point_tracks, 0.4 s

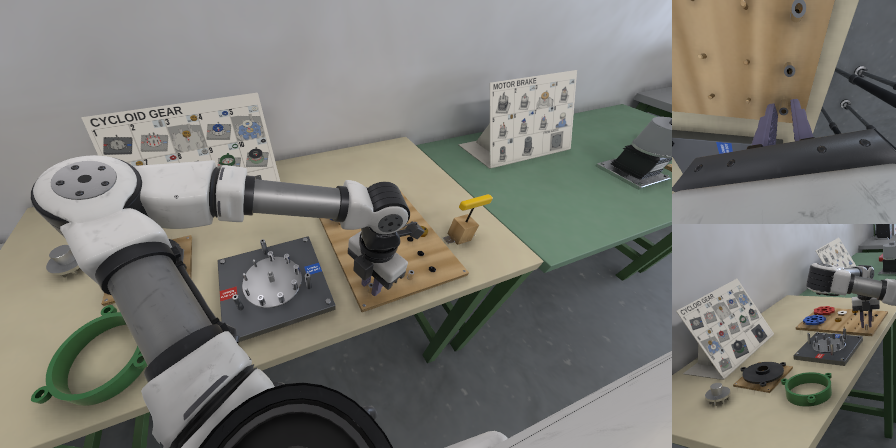R 76 132 584, 0 70 71, 64 54 -54, 20. Base. Camera 535, 0 -70 -72
0: (376.4, 248.8, 0.498)
1: (363.9, 277.9, 0.594)
2: (377.1, 290.3, 0.573)
base: (0.000, 0.000, 0.000)

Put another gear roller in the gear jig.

0: (376.6, 247.0, 0.495)
1: (367.2, 279.6, 0.585)
2: (373.9, 285.8, 0.575)
